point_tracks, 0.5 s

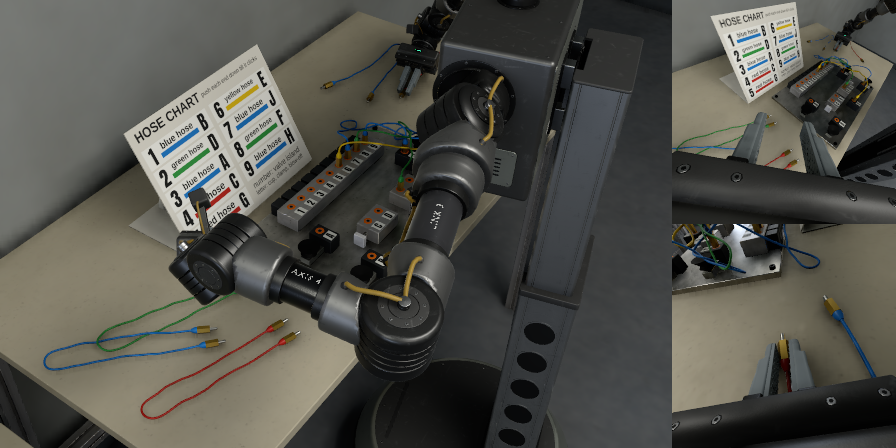R 182 -357 2220, -38 89 -25, -90 -30 32, 13. L -174 18 1329, 1 -21 98, 100 2 0, 40. Base. Camera 1232, 1 -74 -67
0: (420.2, 50.1, 2.249)
1: (409.7, 89.7, 2.214)
2: (398.0, 86.6, 2.225)
10: (213.6, 252.6, 1.212)
11: (243.9, 234.7, 1.329)
12: (205.8, 233.9, 1.329)
base: (0.000, 0.000, 0.000)

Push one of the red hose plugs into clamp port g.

0: (416.9, 27.9, 2.151)
1: (398.6, 71.0, 2.149)
2: (392.2, 68.4, 2.159)
10: (213.5, 252.6, 1.212)
11: (243.8, 234.7, 1.329)
12: (205.6, 233.8, 1.329)
